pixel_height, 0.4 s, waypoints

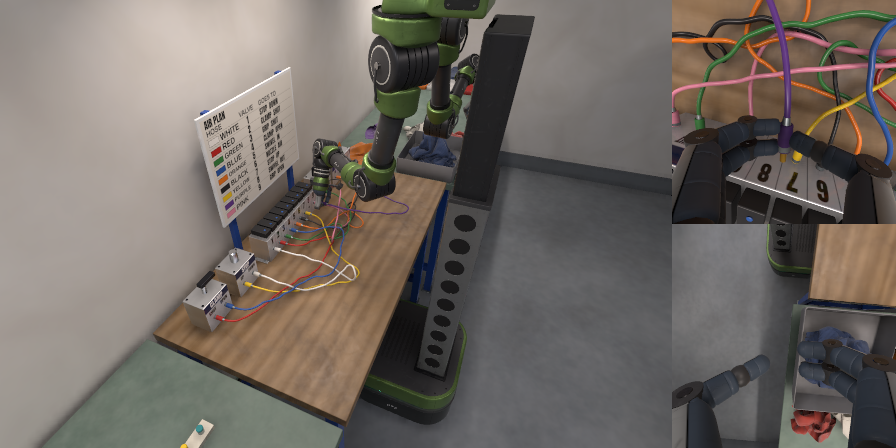R 603 692 1582, -4 99 -16, -97 0 25, 27, tips 0 -22 129, 12 21 131, -12 21 130. L -74 882 1242, 2 98 19, -32 19 -93, 7, tips 0 13 127, 12 -11 130, -12 -11 130. Base. Camera 969, -2 62 78, 100 3 0

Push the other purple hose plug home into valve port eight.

R476120277500500500501t500500500i500500500m500500500 L318209043493518497493t500489494i500510494m500511494 B500500500
